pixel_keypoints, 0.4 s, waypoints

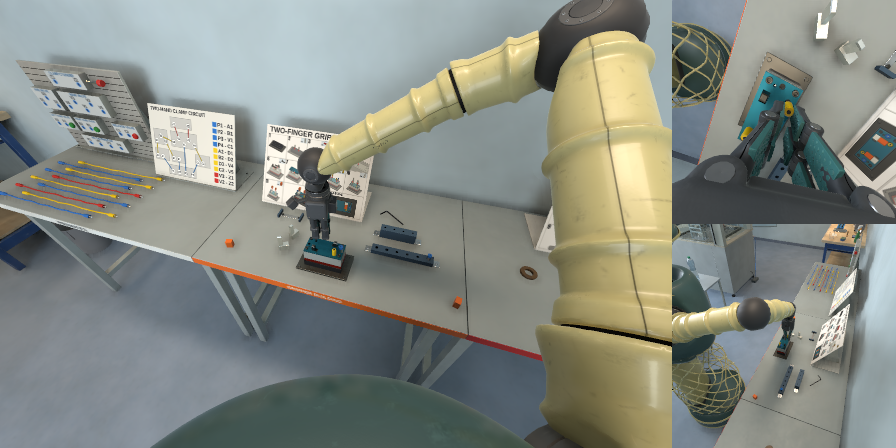R -45 23 792, 2 70 71, 12 -71 69, 11. Base. Head -6 45. Camera 705, 0 -70 -71

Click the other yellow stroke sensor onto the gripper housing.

R482471515484518519485511509 B500500500
